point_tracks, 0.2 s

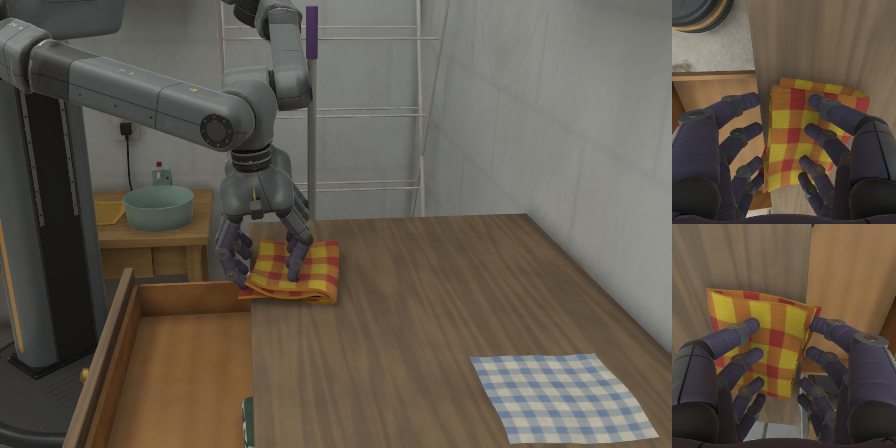R -110 73 1140, 8 91 41, -99 13 -8, 59, tips 22 -39 176, 22 39 176, -22 40 176, -22 -39 176. L -117 32 1242, 9 91 39, 99 -12 4, 59, tips 22 39 176, 22 -39 176, -22 -39 176, -22 39 176. Camera 1314, 1 -93 -38
0: (256.8, 200.0, 1.090)
1: (290.6, 265.4, 1.143)
2: (241.8, 272.0, 1.137)
3: (0.022, -0.039, 0.176)
4: (0.022, 0.039, 0.176)
5: (-0.022, 0.040, 0.176)
6: (-0.022, -0.039, 0.176)
10: (258.7, 176.9, 1.194)
11: (290.4, 238.7, 1.243)
12: (245.2, 244.0, 1.240)
13: (0.022, 0.039, 0.176)
14: (0.022, -0.039, 0.176)
15: (-0.022, -0.039, 0.176)
16: (-0.022, 0.039, 0.176)

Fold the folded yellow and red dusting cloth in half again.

0: (255.1, 199.5, 1.090)
1: (289.1, 265.0, 1.143)
2: (240.2, 271.5, 1.136)
4: (0.022, 0.039, 0.177)
5: (-0.022, 0.039, 0.176)
6: (-0.022, -0.039, 0.175)
10: (257.2, 176.4, 1.194)
11: (288.9, 238.3, 1.242)
12: (243.8, 243.6, 1.239)
13: (0.022, 0.040, 0.176)
14: (0.022, -0.040, 0.176)
15: (-0.022, -0.039, 0.175)
